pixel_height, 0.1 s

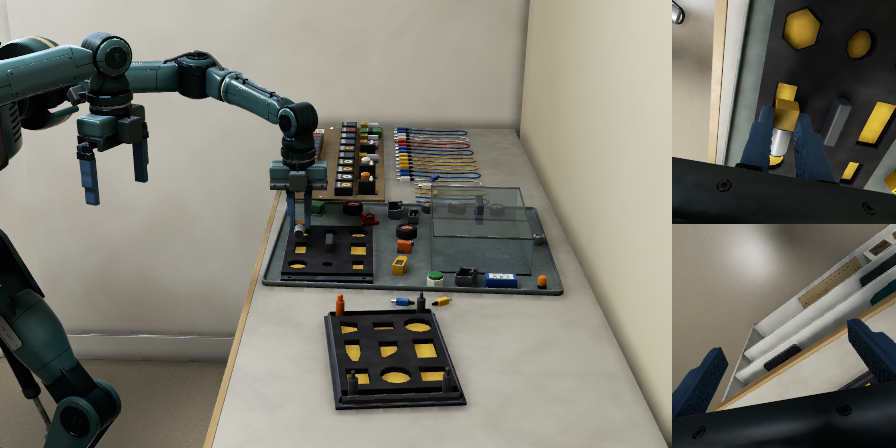R -344 503 1432, 0 100 0, 45 0 89, 110. L -70 700 1780, 1 100 -1, 100 -1 -4, 19. Base. Camera 772, 0 37 93, 100 0 0

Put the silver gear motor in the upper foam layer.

R117184269 L299225062500500500481
